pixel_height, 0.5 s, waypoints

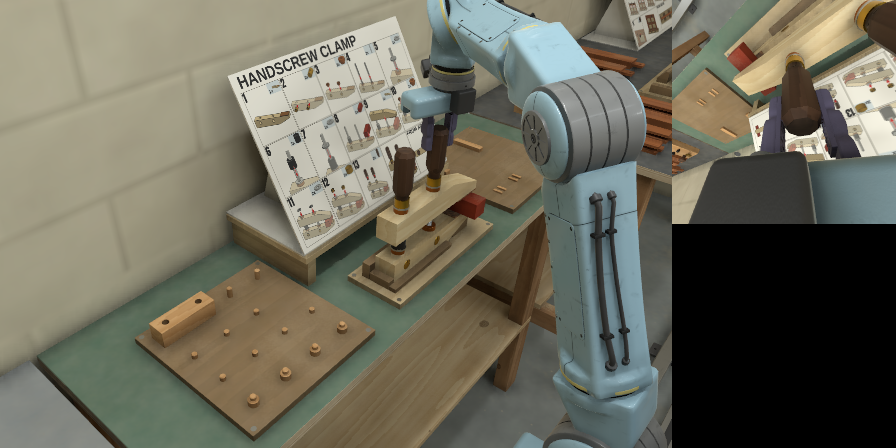R 177 441 880, 0 100 -1, -89 0 -45, 29. Base. Camera 665, 0 57 82, 100 0 0

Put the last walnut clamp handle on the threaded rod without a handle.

R445138223500530501471 B500500500
